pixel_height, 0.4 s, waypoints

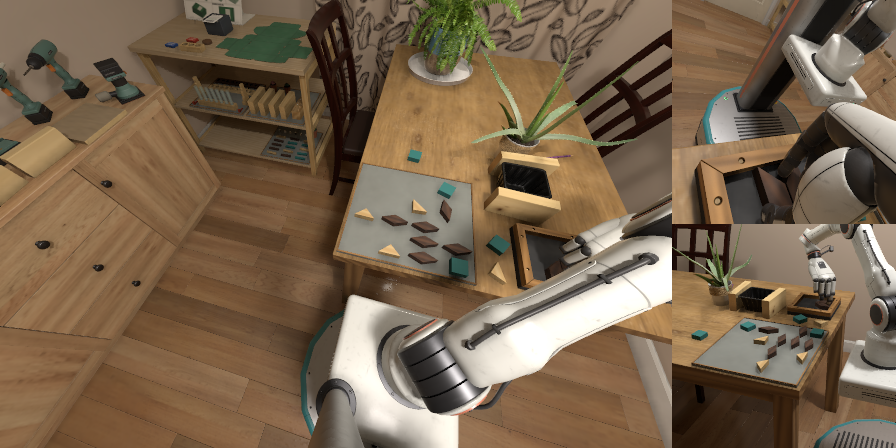R 657 616 217, 1 100 0, -87 1 -49, 22, tips 22 36 177, 22 97 179, 9 62 105, -14 57 93, -30 55 85. Base. Camera 669, 0 85 52, 100 0 0

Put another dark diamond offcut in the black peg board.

R560258086499494500501t500500500i500501499m500500500l500500500 B500500500
